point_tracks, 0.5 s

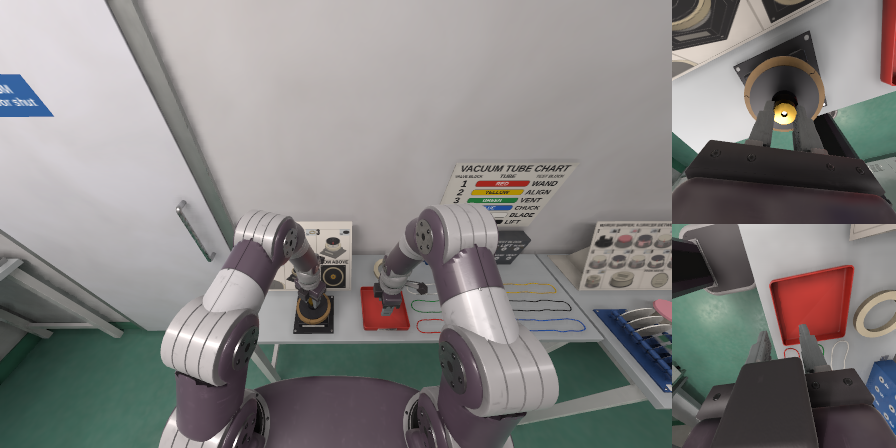R 161 269 740, 0 73 69, -1 -69 73, 42. L -85 274 802, 0 73 69, 84 37 -39, 29. Base. Camera 1713, 0 -73 -69
0: (389.7, 284.9, 0.658)
1: (385.3, 313.6, 0.718)
2: (382.2, 295.7, 0.763)
10: (308.8, 281.2, 0.720)
11: (316.9, 303.1, 0.793)
12: (305.9, 296.2, 0.811)
base: (0.000, 0.000, 0.000)

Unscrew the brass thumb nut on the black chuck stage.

0: (390.1, 285.0, 0.657)
1: (385.6, 313.7, 0.717)
2: (382.5, 295.8, 0.762)
10: (309.1, 281.1, 0.720)
11: (316.7, 306.1, 0.784)
12: (307.0, 293.4, 0.819)
